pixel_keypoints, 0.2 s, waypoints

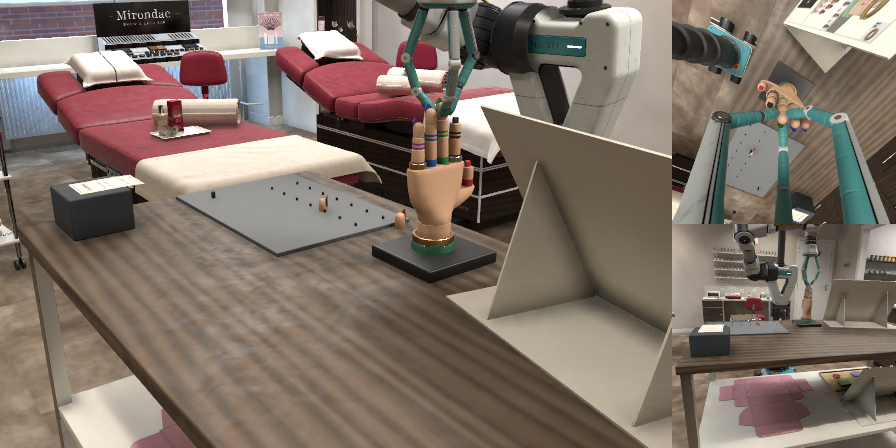R 156 -169 1049, 0 94 33, -81 20 -56, 11, tips 0 -14 198, 9 4 198, -11 5 198. Base. Camera 1285, -2 -94 -33

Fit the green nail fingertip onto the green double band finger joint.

R608204500609329497599330503t500511496i487491494m513491494 B500500500
